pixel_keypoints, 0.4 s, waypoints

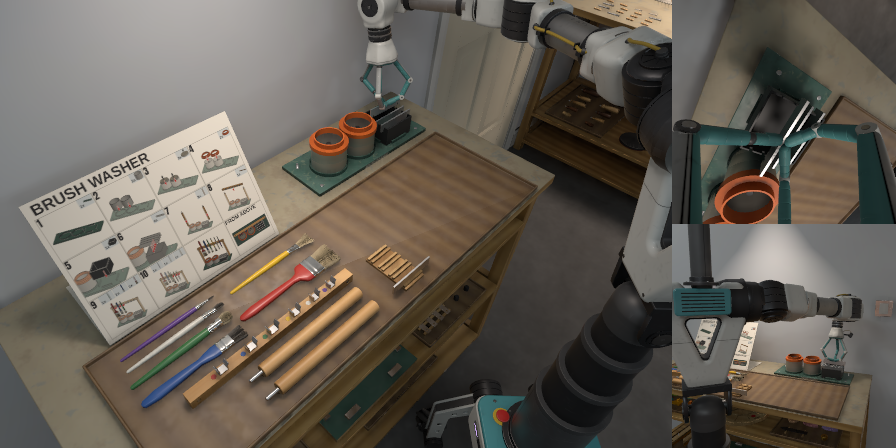R 141 -312 1391, 14 80 59, 68 35 -64, 2, tips 0 -8 167, 6 4 166, -6 4 166. Base. Camera 851, 2 -70 -72

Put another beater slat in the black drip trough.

R545272500546333498550335502t500503499i499498499m500498500 B500500500
